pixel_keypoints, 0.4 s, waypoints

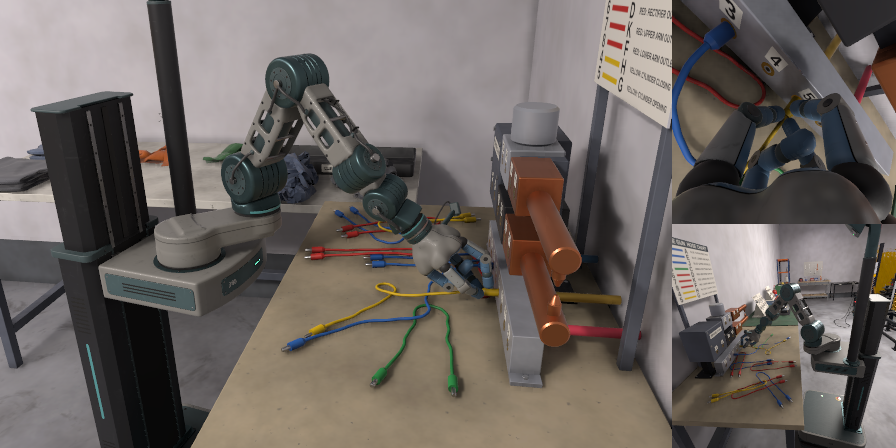R 278 129 1147, 70 69 18, -14 38 -92, 2, tips 0 -12 159, 24 0 158, 0 9 157, 23 0 98. Base. Camera 601, -2 -93 -38

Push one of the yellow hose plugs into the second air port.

R596533501636587508638602493t500489498i504500500m500508500r500500501 B500500500
